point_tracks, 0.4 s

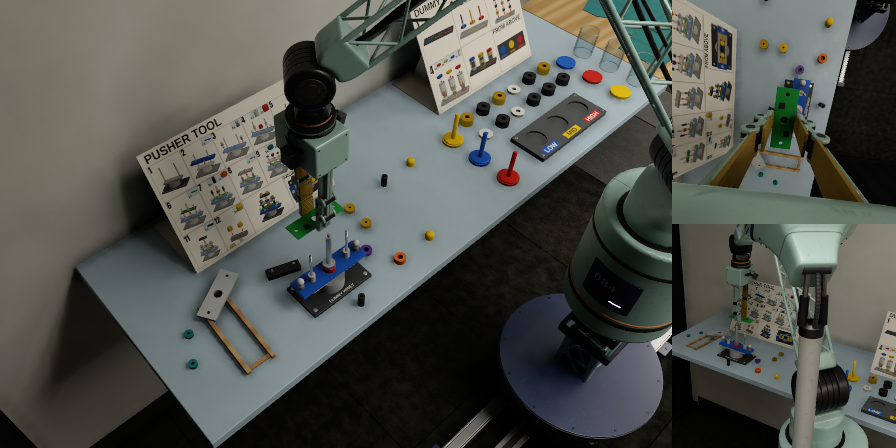R -44 -25 1305, 0 64 77, 66 57 -48, 41. Base. Camera 1197, 0 -64 -77
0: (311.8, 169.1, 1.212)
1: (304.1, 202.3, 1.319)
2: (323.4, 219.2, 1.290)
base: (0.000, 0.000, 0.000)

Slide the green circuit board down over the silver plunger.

0: (318.1, 174.8, 1.204)
1: (311.2, 209.0, 1.309)
2: (327.8, 223.5, 1.284)
